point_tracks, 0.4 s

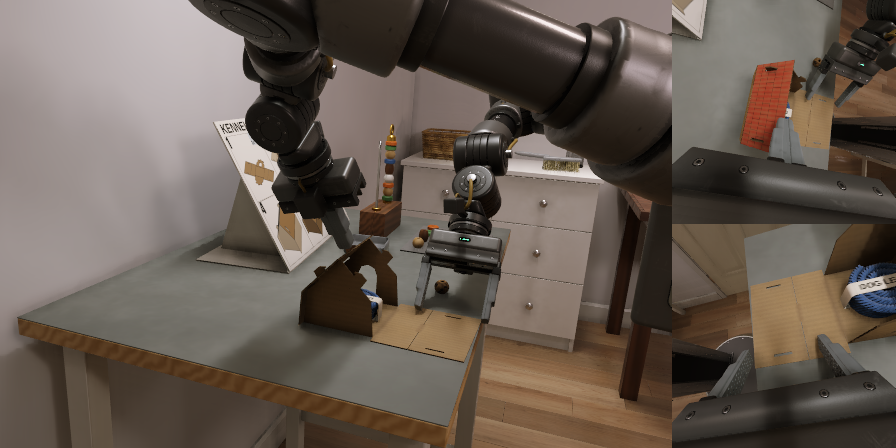R 178 128 843, -29 86 -41, -93 -14 35, 90. L 11 21 781, 36 73 58, 89 -9 -44, 0. Camera 346, 4 -97 -25
0: (466.0, 238.0, 0.892)
1: (488.0, 313.9, 0.824)
2: (415.8, 299.8, 0.862)
10: (310.5, 170.7, 0.712)
11: (349.4, 236.9, 0.776)
12: (336.7, 238.0, 0.785)

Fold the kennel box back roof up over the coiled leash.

0: (473.3, 241.1, 0.889)
1: (494.1, 318.3, 0.823)
2: (422.0, 302.2, 0.860)
10: (310.5, 170.8, 0.712)
11: (349.4, 237.0, 0.777)
12: (336.7, 238.1, 0.785)
